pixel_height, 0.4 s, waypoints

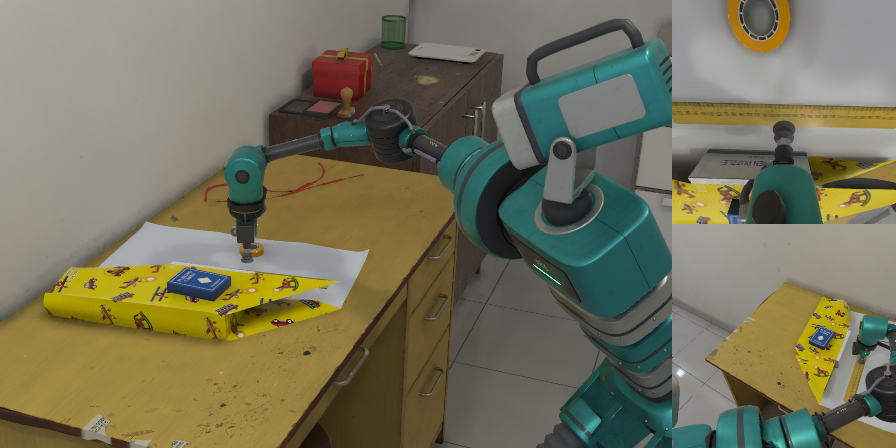R -158 837 1717, 0 100 0, 100 0 4, 40. Camera 869, 1 40 91, 100 -1 0

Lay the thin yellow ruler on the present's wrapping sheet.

R254228104501500500500
